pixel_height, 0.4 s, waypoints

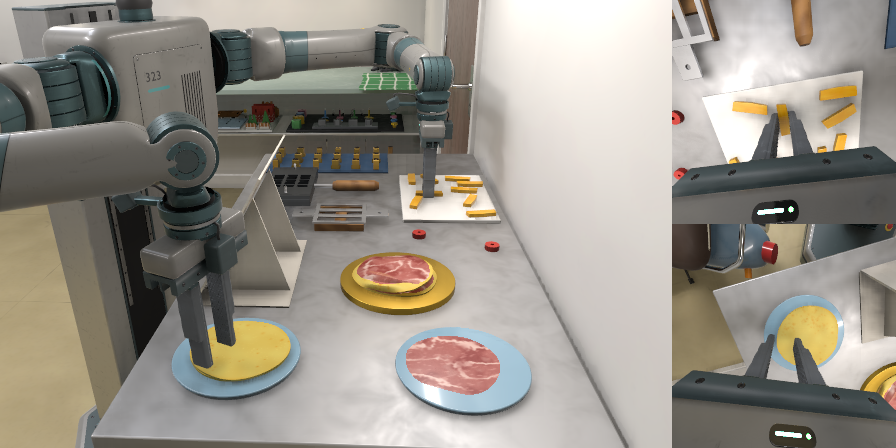R -163 427 589, 2 100 4, 46 -4 89, 36. L 200 456 1204, 0 100 0, 9 0 100, 19. Camera 478, -1 41 91, 100 2 0

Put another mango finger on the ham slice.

R213345051 L427186030500500500495
